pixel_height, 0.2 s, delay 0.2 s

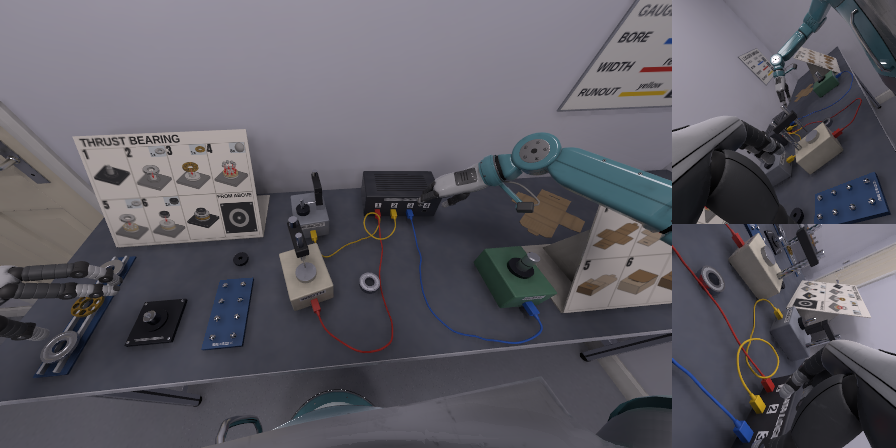R 257 406 430, -5 92 38, -100 -6 0, 32, tips 15 14 125, 15 80 126, 6 43 74. L -373 320 118, 30 94 17, -82 34 -45, 96, tips 15 12 123, 21 -106 124, 4 -106 125. Base. Camera 539, 0 75 66, 100 0 0

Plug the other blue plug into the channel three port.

R455198176500500500537t500474499i500525498m500500500 L072309219 B500500500
